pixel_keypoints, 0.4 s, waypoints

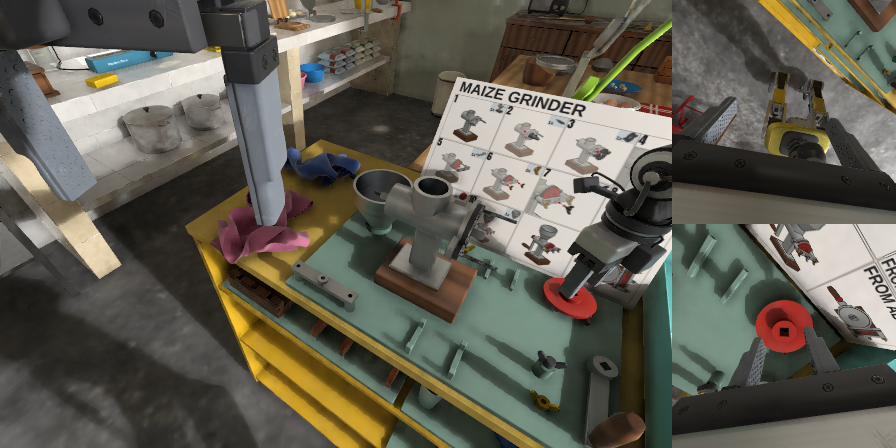R 390 94 501, 0 75 67, 92 -26 29, 48. L -95 -21 173, 0 74 67, 98 12 -13, 110. Base. Camera 469, 0 -74 -67

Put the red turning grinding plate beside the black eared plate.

R778522537721610532749589532 L179071498 B500500500
